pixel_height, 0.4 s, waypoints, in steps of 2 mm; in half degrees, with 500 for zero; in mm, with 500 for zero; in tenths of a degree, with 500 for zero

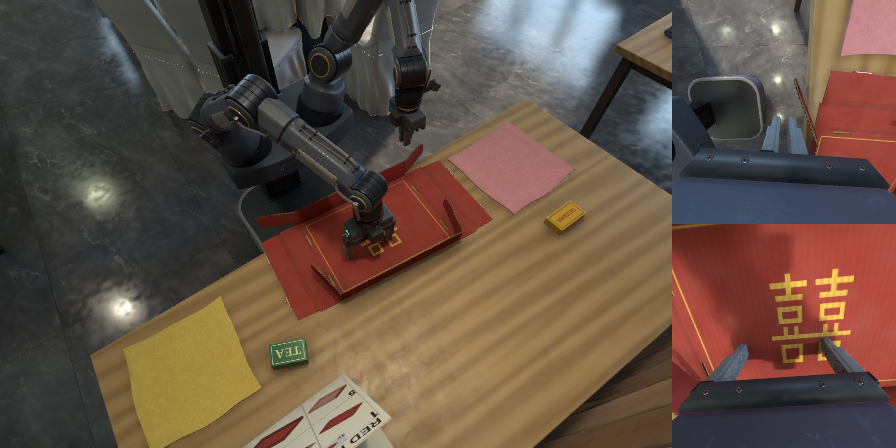R 12 912 532, 0 100 0, 89 0 46, 106. L 129 859 846, 0 100 0, 46 0 -89, 10. Base. Camera 1706, -7 83 55, 100 8 0

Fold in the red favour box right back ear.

R368246391501499500501 L404146407500500500491 B500500500
